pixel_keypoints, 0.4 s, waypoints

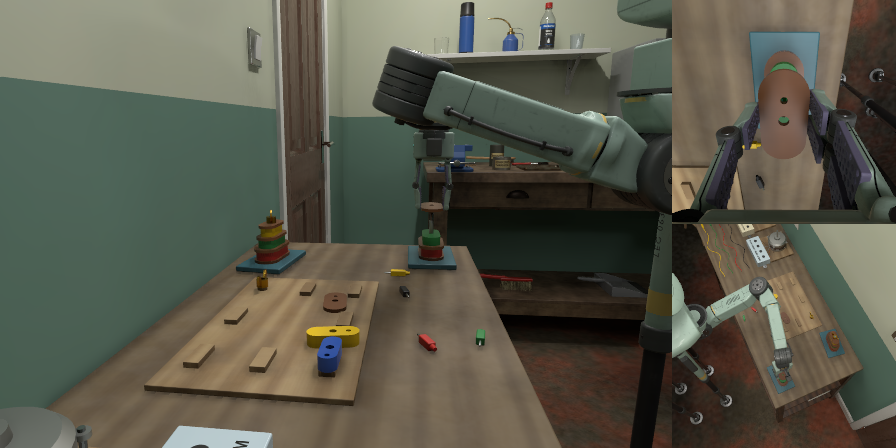R 211 -52 1067, 1 98 19, 99 2 -15, 45. Base. Camera 1098, -1 -98 -20

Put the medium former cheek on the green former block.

R596386501581466500607467502 B500500500
